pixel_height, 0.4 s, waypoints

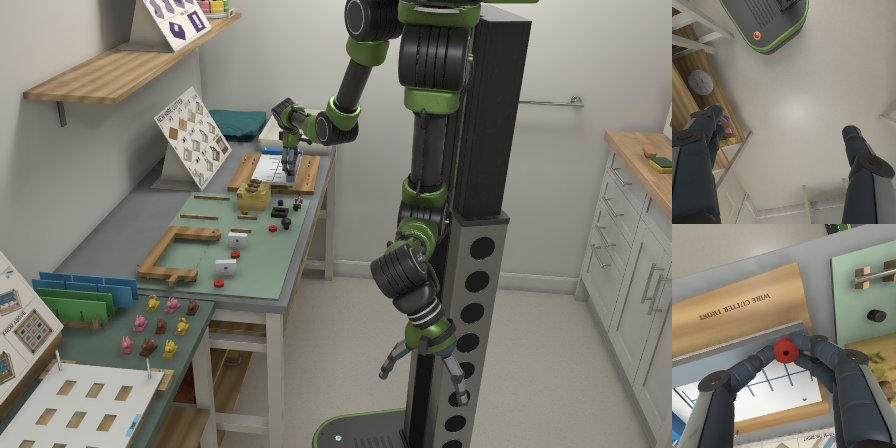R -137 865 2099, -2 100 -4, -25 -5 -97, 17, tips 0 -17 145, 12 17 146, -12 17 146. L 182 781 888, -1 100 6, 89 4 -46, 126, tips 0 75 145, 12 -74 147, -12 -74 147. Base. Camera 949, 1 46 89, 100 -3 0

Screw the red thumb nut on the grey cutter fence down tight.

R290168084500588499485t500515494i500489496m500487496 L422382168 B500500500
